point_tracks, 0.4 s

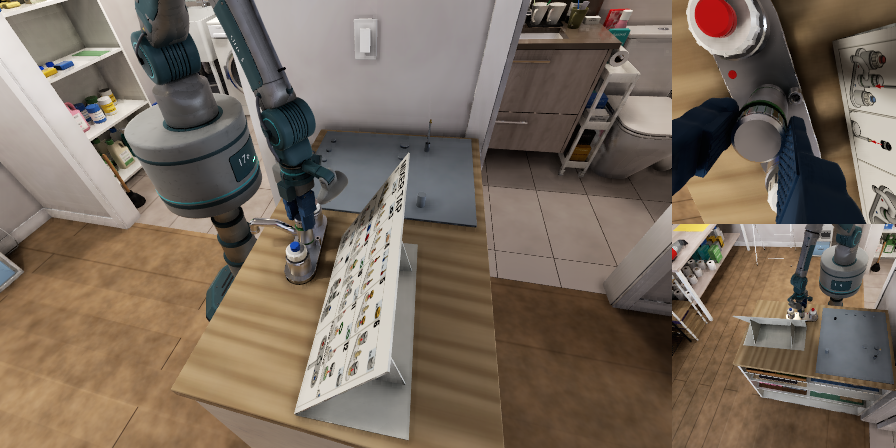R -67 -3 750, 8 71 70, 72 45 -53, 35. Base. Camera 615, -8 -71 -70
0: (298.2, 180.3, 0.666)
1: (298.6, 216.5, 0.765)
2: (314.3, 226.9, 0.736)
base: (0.000, 0.000, 0.000)

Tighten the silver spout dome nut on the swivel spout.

0: (297.4, 181.2, 0.665)
1: (300.9, 216.7, 0.764)
2: (310.4, 228.3, 0.734)
